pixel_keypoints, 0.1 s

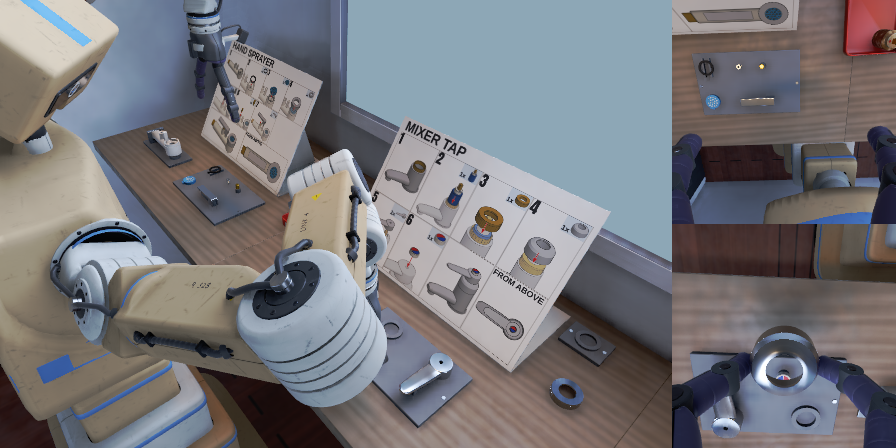R 24 195 710, 0 79 62, -63 -47 61, 46, tips 0 -31 145, 0 31 146. L -249 -252 981, -1 79 62, 64 48 -61, 126, tips 0 75 146, 0 -74 147. Base. Camera 677, 0 -79 -62

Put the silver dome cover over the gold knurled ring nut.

R514570504524671510501641497t500522493i500468489 L371232500398337500365303500 B500500500
